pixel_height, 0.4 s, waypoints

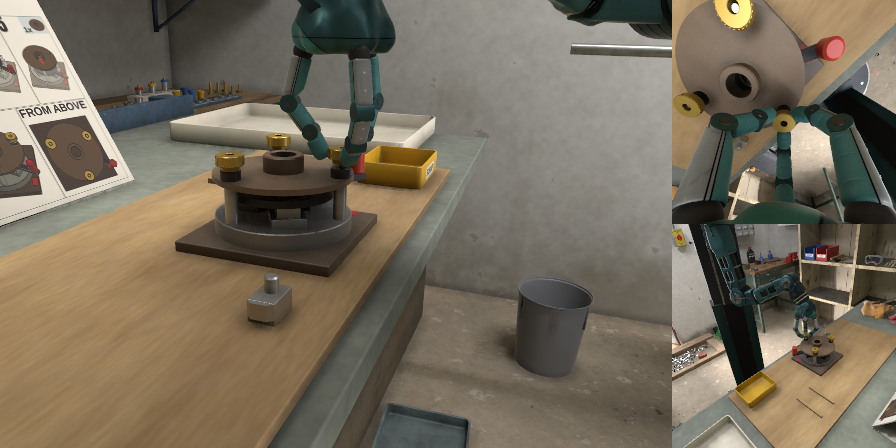R 8 117 566, 1 100 0, 99 -1 -16, 23, tips 0 -20 152, 17 10 153, -18 10 152. Base. Camera 237, 1 34 94, 100 -2 0

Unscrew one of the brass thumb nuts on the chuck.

R341145120500573500504t500498500i502501499m498501499 B500500500
